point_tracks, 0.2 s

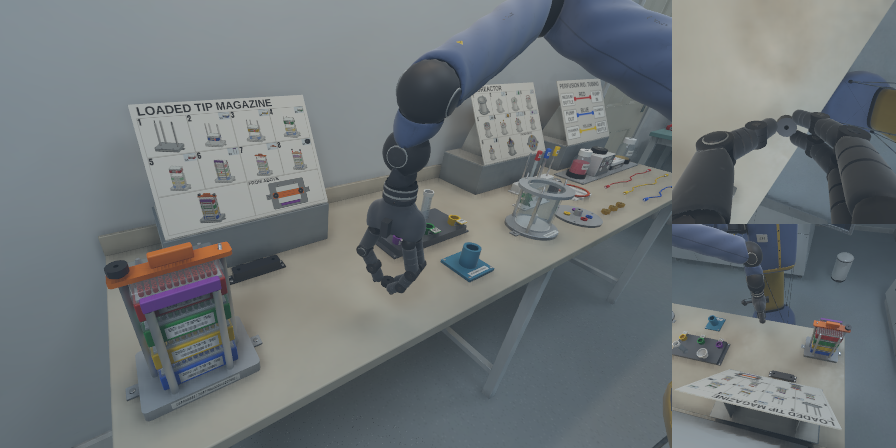R 104 108 674, -4 86 51, 83 31 -46, 17, tips 0 -20 176, 15 20 178, -15 19 178. Base. Camera 542, 4 -86 -50
0: (393.7, 225.7, 0.613)
1: (378.0, 272.6, 0.683)
2: (394.1, 279.6, 0.666)
3: (0.000, -0.020, 0.176)
4: (0.015, 0.020, 0.178)
5: (-0.015, 0.019, 0.178)
base: (0.000, 0.000, 0.000)

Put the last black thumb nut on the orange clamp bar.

0: (373.0, 211.7, 0.581)
1: (361.8, 263.8, 0.647)
2: (371.7, 268.1, 0.637)
3: (0.000, -0.013, 0.173)
4: (0.015, 0.013, 0.176)
5: (-0.015, 0.014, 0.176)
